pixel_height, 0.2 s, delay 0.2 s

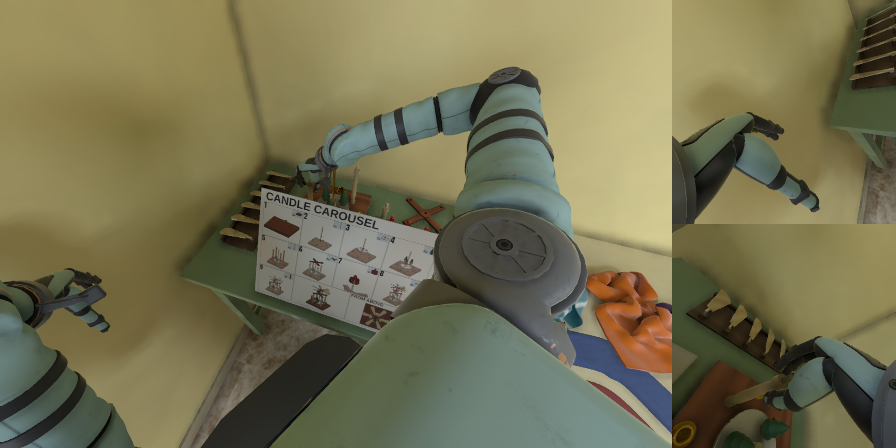R -61 457 502, -2 100 6, -84 -5 54, 31, tips 12 17 105, 20 61 105, 6 60 106. L -390 400 131, 0 100 0, 66 0 -75, 81, tips 13 10 103, 18 -89 104, 3 -90 105. Base. Head -41 49. Camera 627, 3 78 62, 100 -4 0

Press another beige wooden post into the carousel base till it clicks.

R308174213500499500501t500500500i500500500m500500500 L096302227500500500500 B500500500
